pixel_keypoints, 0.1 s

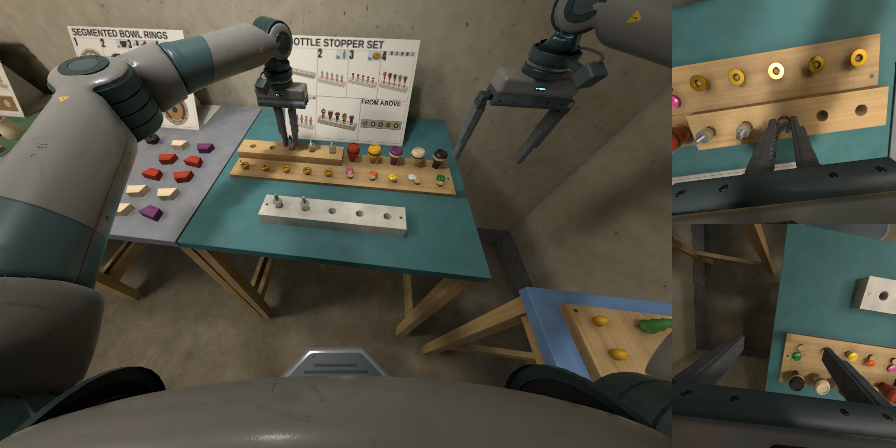R 353 -161 520, 0 59 81, -99 -10 7, 128. L -142 -259 708, 0 59 80, -99 -10 8, 21. Base. Camera 471, 0 -59 -80

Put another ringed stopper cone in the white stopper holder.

R685316499 L446303457450366462457366464 B500500500
